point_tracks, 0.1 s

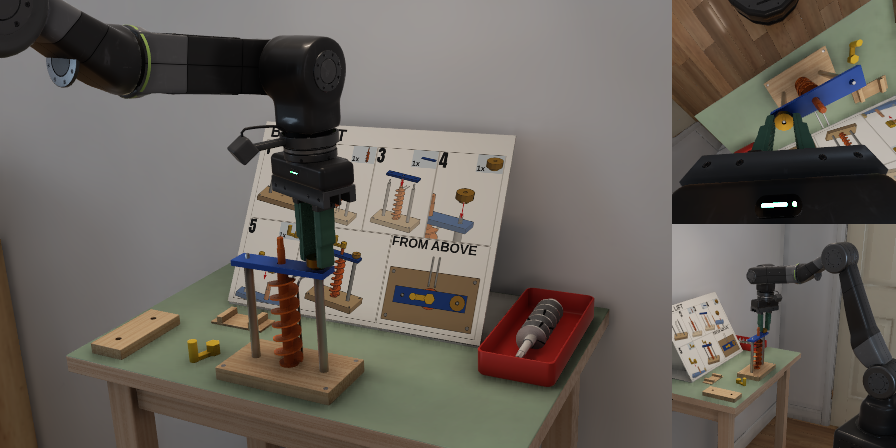R -23 36 1051, 5 95 31, -58 -22 78, 25. Camera 531, -5 -95 -31
0: (309.7, 156.7, 1.014)
1: (326.6, 257.1, 1.034)
2: (305.4, 247.8, 1.069)

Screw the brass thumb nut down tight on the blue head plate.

0: (309.5, 156.5, 1.014)
1: (320.5, 254.2, 1.044)
2: (310.5, 250.3, 1.059)
